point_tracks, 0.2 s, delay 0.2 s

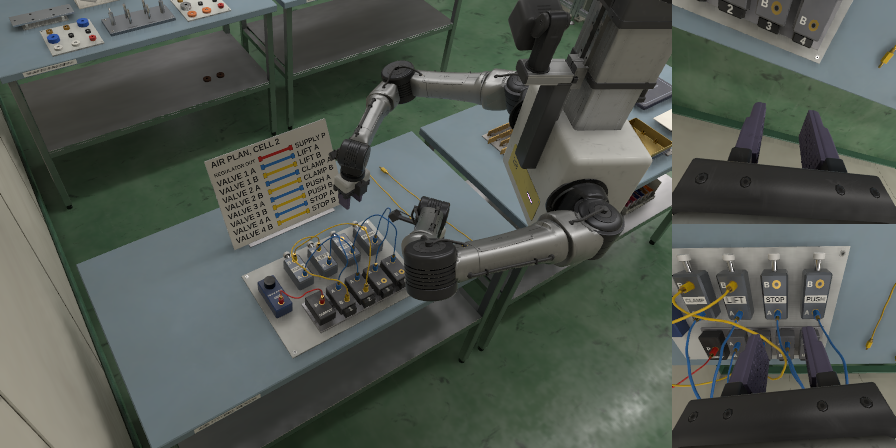R 42 -73 1644, -4 66 75, 74 -49 46, 38. L 230 87 1518, -5 65 75, 74 -48 47, 38. Base. Camera 1422, 4 -65 -76
0: (352.0, 168.2, 1.554)
1: (342.1, 202.8, 1.631)
2: (356.5, 193.6, 1.658)
10: (427.7, 226.2, 1.428)
11: (427.2, 249.7, 1.532)
12: (412.9, 260.7, 1.505)
base: (0.000, 0.000, 0.000)

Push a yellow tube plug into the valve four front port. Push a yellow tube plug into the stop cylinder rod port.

0: (352.3, 167.9, 1.555)
1: (342.4, 202.5, 1.632)
2: (356.8, 193.2, 1.659)
10: (428.0, 225.8, 1.429)
11: (427.5, 249.3, 1.533)
12: (413.2, 260.2, 1.506)
base: (-0.089, -0.048, -0.076)
